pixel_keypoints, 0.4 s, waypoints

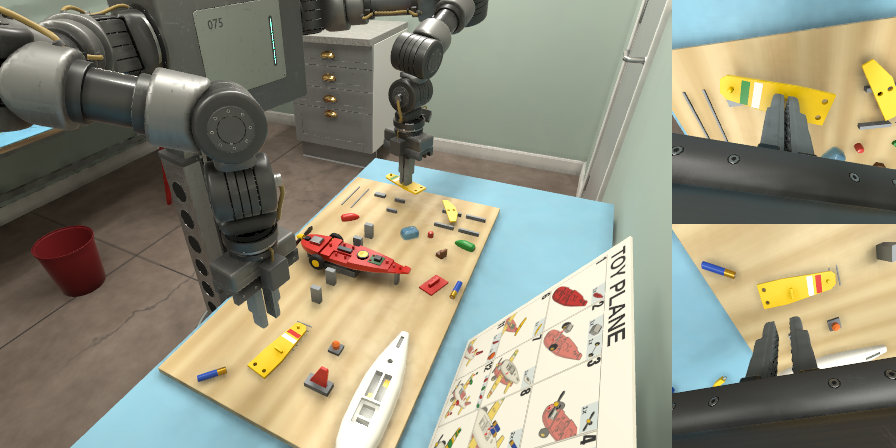R -100 128 607, 5 82 57, 62 -47 63, 14. L 169 -109 1020, 4 83 56, 64 41 -65, 3. Camera 1364, -4 -82 -56

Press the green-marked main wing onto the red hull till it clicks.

R416534499422643500438622500 L550377413550455420548449419
